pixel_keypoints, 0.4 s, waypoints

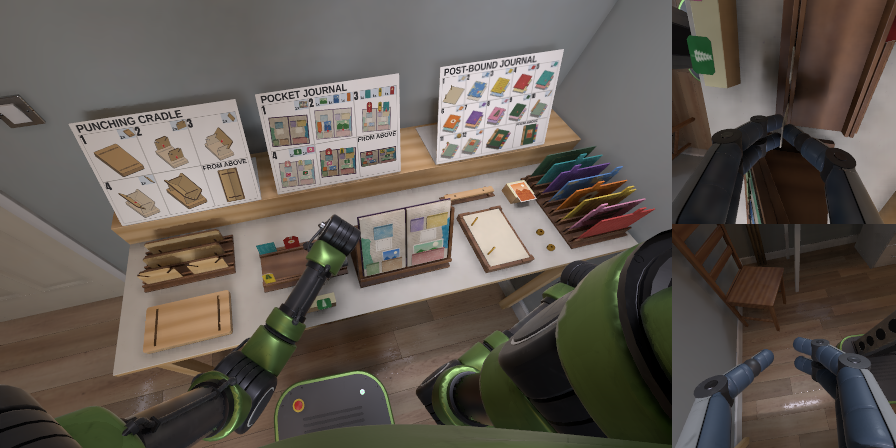R 588 318 633, 13 96 23, -99 15 -5, 21, tips 0 -20 145, 12 18 147, -12 18 146. L 5 103 883, 7 59 81, -24 -78 58, 0, tips 0 6 146, 12 -8 147, -12 -8 147. Base. Camera 1704, 0 -53 -85

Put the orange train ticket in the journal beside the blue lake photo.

R783649500t500500500i500500500m500500500 L504523412505550429508563423t500494497i500505498m500505498 B500500500
